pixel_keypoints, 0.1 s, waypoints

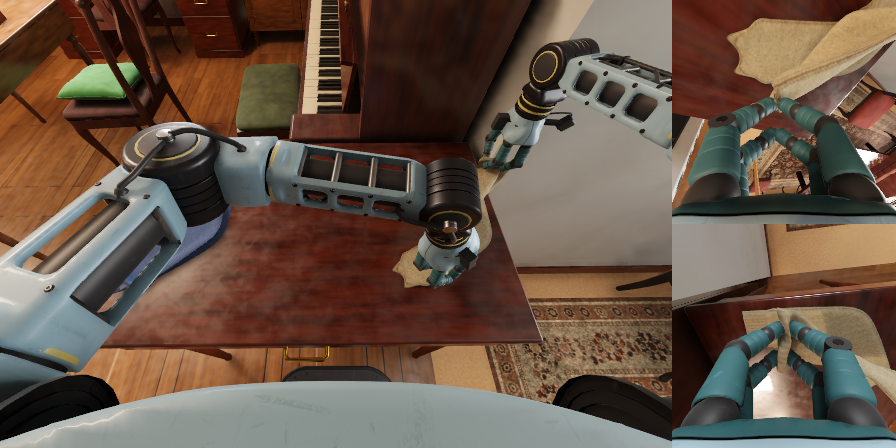R 365 -142 637, 0 53 85, -8 85 -53, 0, tips 19 -6 132, 19 10 132, -19 6 132, -19 -10 132. L 200 76 501, 32 49 81, 82 -57 2, 0, tips 18 1 131, 19 -15 131, -19 -14 129, -19 -4 127. Base. Head 0 58. Camera 702, 0 -53 -85

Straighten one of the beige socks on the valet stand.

R692353531660411526662420527t500529481i500461472m500464472r500538473 L616527543620564533613571534t500475483i500537476m500529483r500475480 B500499500 E498500
